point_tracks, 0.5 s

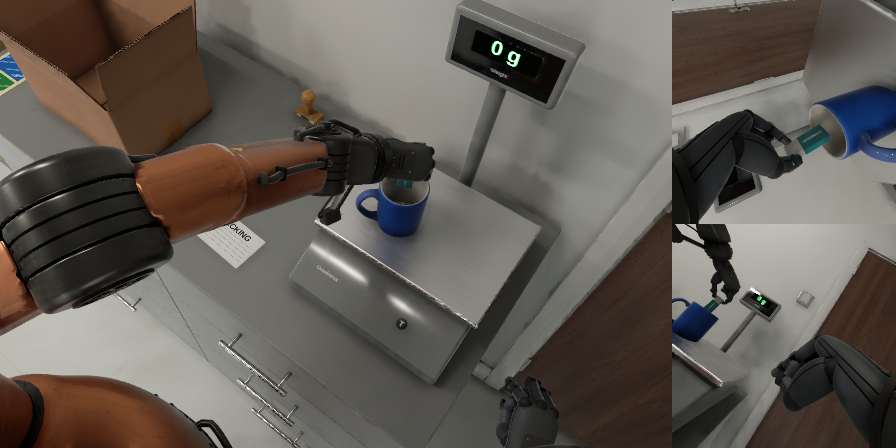R 223 205 671, 10 -36 93, 33 -87 -37, 0, tips 18 37 68, 15 40 105, 5 36 63, -8 33 56. L 109 -95 786, 13 -27 95, -98 -15 10, 8, tips 13 -25 104, 13 -54 105, 5 -38 53, -8 -36 47. Camera 1705, 1 -55 -83
0: (533.8, 456.5, 0.560)
1: (506.5, 390.0, 0.675)
2: (513.7, 378.1, 0.668)
3: (0.018, 0.037, 0.068)
4: (0.015, 0.040, 0.105)
5: (0.005, 0.036, 0.063)
6: (-0.008, 0.033, 0.056)
10: (408.2, 173.4, 0.672)
11: (398.9, 157.6, 0.788)
12: (417.9, 160.3, 0.785)
13: (0.013, -0.025, 0.104)
14: (0.013, -0.054, 0.105)
15: (0.005, -0.038, 0.053)
16: (-0.008, -0.036, 0.047)

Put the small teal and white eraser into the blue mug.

0: (533.6, 456.2, 0.560)
1: (506.3, 389.7, 0.675)
2: (513.5, 377.8, 0.668)
10: (403.7, 197.9, 0.715)
11: (398.2, 179.9, 0.830)
12: (410.9, 181.7, 0.829)
13: (0.014, -0.041, 0.099)
14: (0.015, -0.040, 0.100)
16: (-0.008, -0.036, 0.046)
